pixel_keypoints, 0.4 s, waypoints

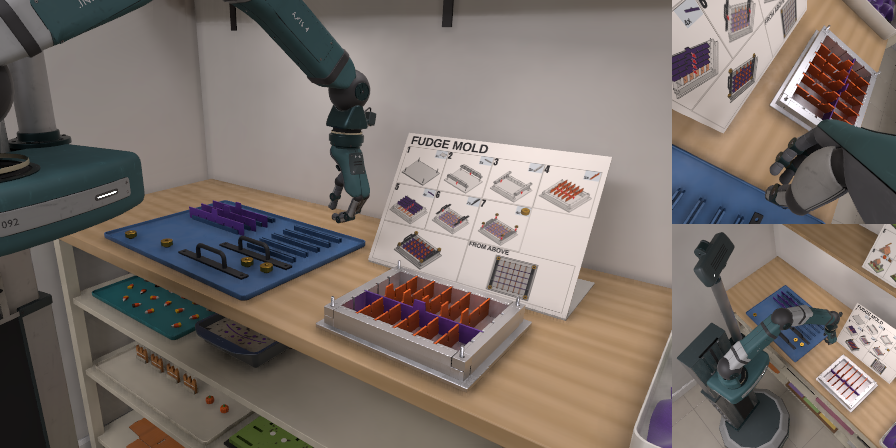R 2 -30 1060, -41 61 68, 46 78 -42, 10, tips 15 34 125, 24 59 125, 6 59 125. Base. Camera 1309, 0 -95 -33

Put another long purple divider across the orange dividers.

R527416499496466501504487498t500500500i500499500m500499500 B393492593
